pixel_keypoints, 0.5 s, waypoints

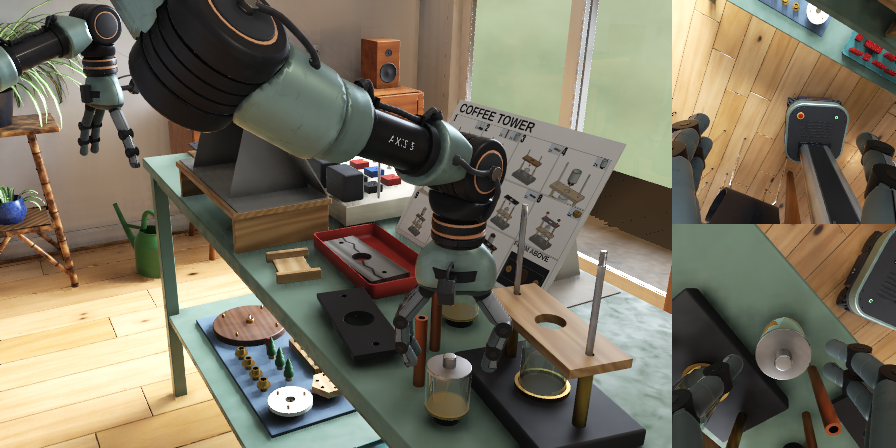R 136 156 816, 0 93 36, -97 -9 23, 73, tips 0 -46 146, 12 45 147, -12 43 147. L -425 -133 1289, 0 93 36, 77 23 -60, 126, tips 0 75 145, 12 -74 147, -12 -74 147. Base. Camera 525, 0 -93 -36

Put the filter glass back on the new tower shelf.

R618589512653731511572714511t500499500i500502500m500503500 L268298500298403500254384500 B500500500
